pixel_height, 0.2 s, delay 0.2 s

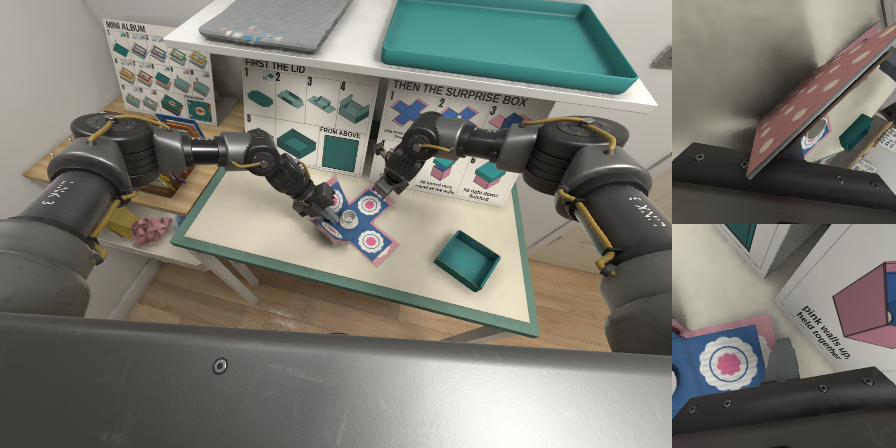R 153 612 502, -5 93 36, 70 -22 68, 0. L -5 613 393, 57 81 -10, 82 -58 -1, 0. Base. Head 3 59. Camera 636, 0 85 52, 100 0 0

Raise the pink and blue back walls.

R382184060502497526500 L333220013499500501501 B500500500 E499500
